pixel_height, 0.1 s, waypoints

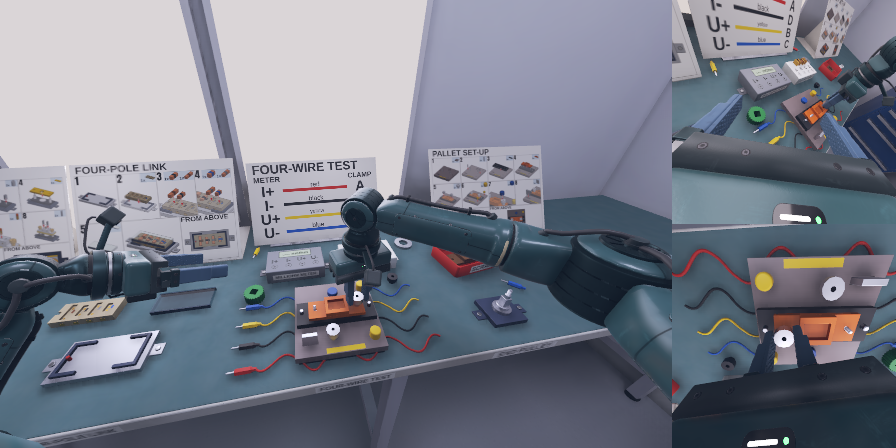R 46 392 355, 0 100 1, -94 0 -35, 25. L -242 294 343, 67 40 62, 74 -28 -62, 110. Base. Camera 459, 0 51 86, 100 0 0

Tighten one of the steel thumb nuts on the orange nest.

R356294068500583502475 L206263165 B501500500
